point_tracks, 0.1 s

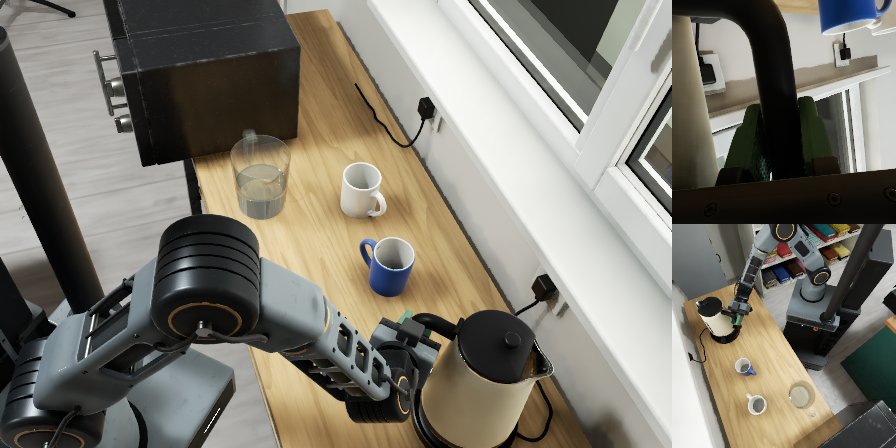R 124 163 1004, 36 -33 87, -89 -40 22, 24. Camera 1053, 7 -63 -77
0: (392.4, 367.5, 0.899)
1: (427.2, 333.3, 0.999)
2: (401.2, 321.0, 1.009)

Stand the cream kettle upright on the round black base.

0: (391.5, 366.4, 0.897)
1: (420.5, 329.3, 0.998)
2: (408.6, 324.0, 1.003)
